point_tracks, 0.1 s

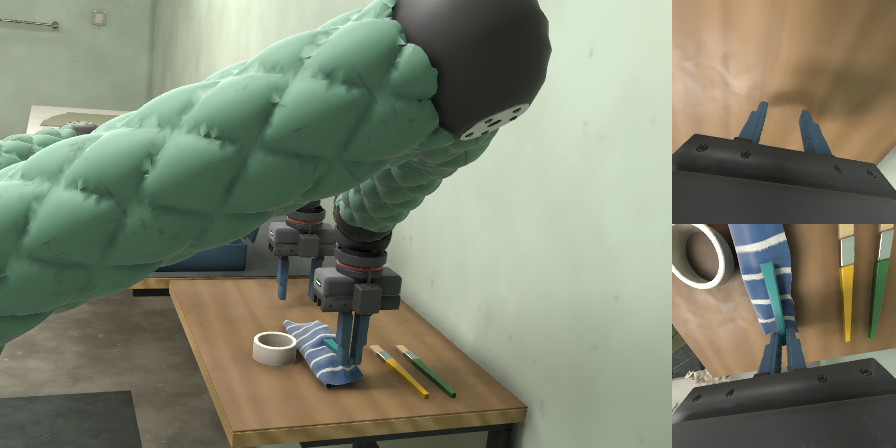R 18 181 1051, -10 96 24, 93 1 37, 9. L -68 119 1341, -10 96 24, 94 2 33, 45. Camera 476, 11 -96 -24
0: (358.0, 271.3, 1.022)
1: (338.7, 354.5, 1.046)
2: (358.0, 353.3, 1.057)
10: (303.0, 225.2, 1.312)
11: (314.1, 290.6, 1.352)
12: (278.7, 291.1, 1.330)

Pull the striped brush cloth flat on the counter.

0: (358.0, 271.4, 1.022)
1: (338.8, 354.6, 1.045)
2: (358.0, 353.5, 1.056)
10: (307.9, 220.5, 1.288)
11: (319.0, 287.3, 1.328)
12: (282.7, 287.6, 1.306)
